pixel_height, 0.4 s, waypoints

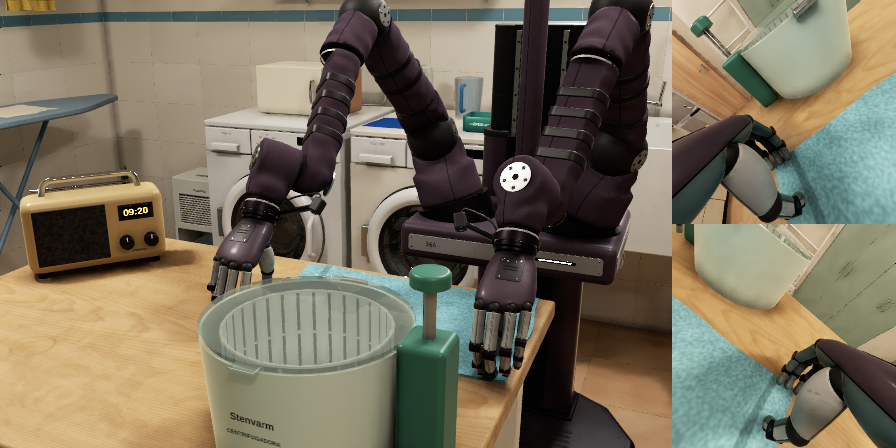R -141 489 1055, 0 100 0, -42 0 -91, 44, tips 15 11 140, 21 70 141, 4 71 141, -12 69 136, -27 72 121. L 210 489 894, 0 100 0, 42 0 91, 45, tips 15 -11 140, 21 -71 141, 4 -72 140, -12 -70 136, -28 -72 121. Camera 508, -1 31 95, 100 2 0

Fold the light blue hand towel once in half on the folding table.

R257311017500500500486t499508500i500493500m500492500r500494500l500494500 L490355017500500500485t500492500i500508500m500508500r500506500l500506500
